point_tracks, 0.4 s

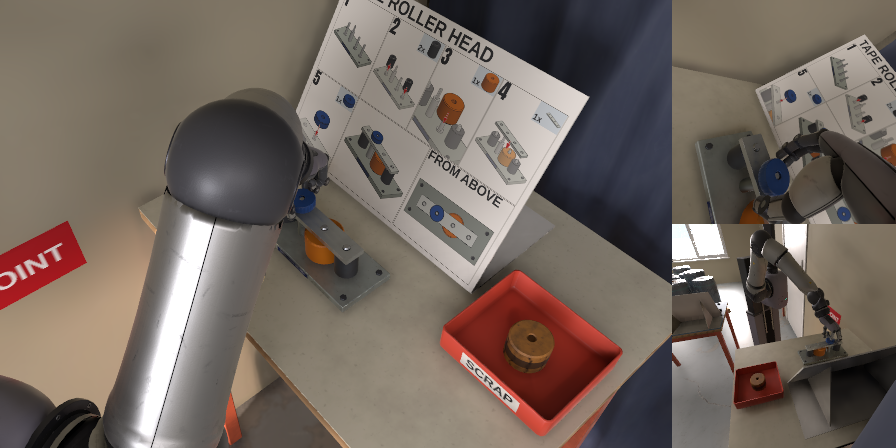R -49 -36 918, 0 67 74, 42 -68 61, 46, tips 13 10 105, 20 68 105, 6 69 105, -9 34 56. Base. Camera 747, 0 -67 -75
0: (296.2, 130.9, 0.829)
1: (289.4, 213.2, 0.898)
2: (310.6, 182.3, 0.939)
3: (0.013, 0.010, 0.105)
4: (0.020, 0.068, 0.105)
5: (0.006, 0.069, 0.105)
6: (-0.009, 0.034, 0.056)
base: (0.000, 0.000, 0.000)

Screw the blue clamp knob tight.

0: (296.6, 131.3, 0.830)
1: (310.1, 213.1, 0.899)
2: (291.5, 182.0, 0.939)
3: (0.013, 0.009, 0.104)
6: (-0.009, 0.034, 0.055)
